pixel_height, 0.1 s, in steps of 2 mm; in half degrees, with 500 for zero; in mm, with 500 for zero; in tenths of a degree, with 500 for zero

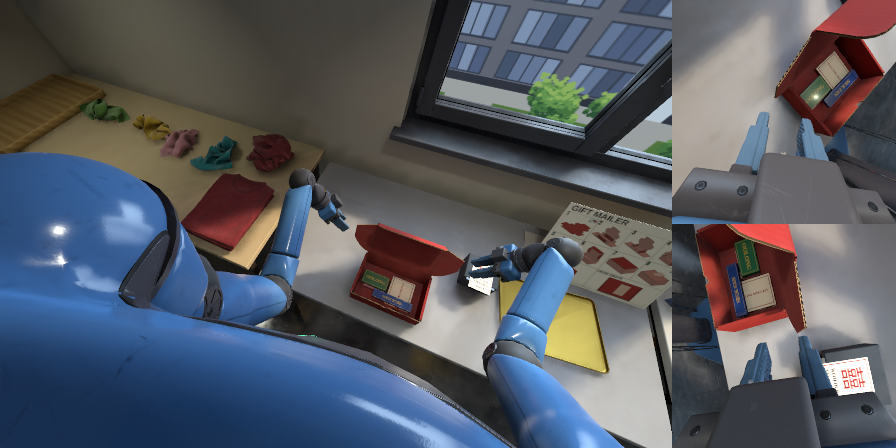R 436 750 307, -49 86 17, 47 9 88, 34. L 23 736 468, 53 84 -8, 21 -22 -95, 34. Base. Camera 1746, 0 85 53, 100 0 0

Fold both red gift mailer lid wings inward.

R474264497497498507500 L345221503499513496500 B500500500
